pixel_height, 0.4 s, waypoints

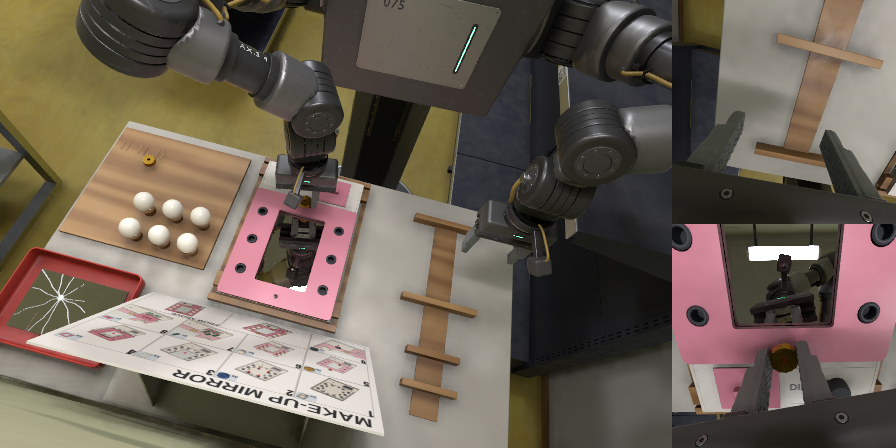R 8 710 433, 0 100 0, -100 0 3, 25. L 343 635 302, 0 100 0, -97 0 23, 74. Base. Camera 767, 9 88 47, 100 -10 0

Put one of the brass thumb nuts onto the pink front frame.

R304201050500500500475 L489250131 B500500500
